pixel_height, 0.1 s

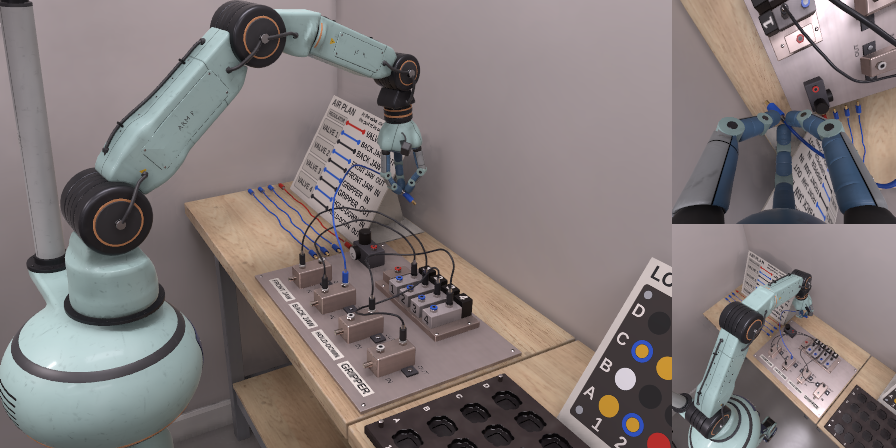R 135 561 1332, 8 100 -2, -89 8 44, 8, tips 0 -14 146, 9 5 147, -10 5 147. Camera 755, -1 44 90, 100 2 0

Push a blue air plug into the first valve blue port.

R402183203501515503499t500500500i500500499m501500500
